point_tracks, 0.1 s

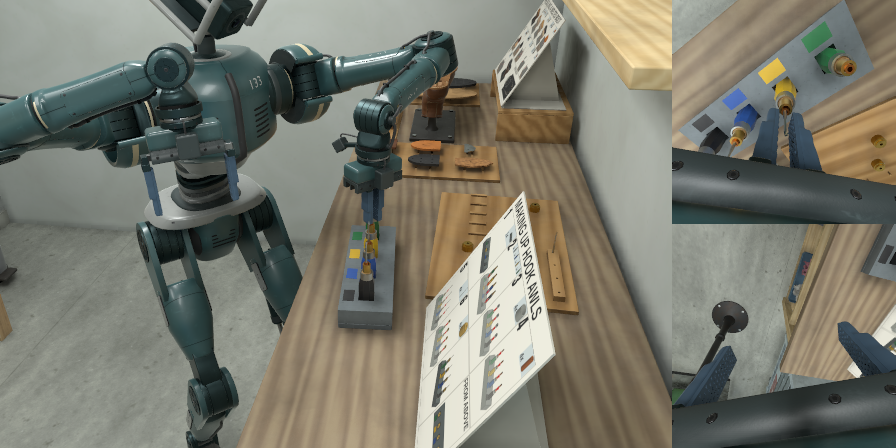R -221 -39 1008, 10 92 38, 94 -21 27, 110. L 74 -17 1282, 2 87 49, 82 -29 50, 12. Base. Camera 1565, -2 -87 -48
0: (181.1, 124.2, 0.963)
1: (153.9, 206.7, 0.991)
2: (235.7, 190.2, 1.026)
10: (372.3, 159.7, 1.224)
11: (377.9, 212.3, 1.290)
12: (365.2, 216.9, 1.274)
base: (0.000, 0.000, 0.000)

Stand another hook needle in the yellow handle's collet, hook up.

10: (372.3, 159.7, 1.224)
11: (379.7, 211.6, 1.293)
12: (363.3, 217.5, 1.272)
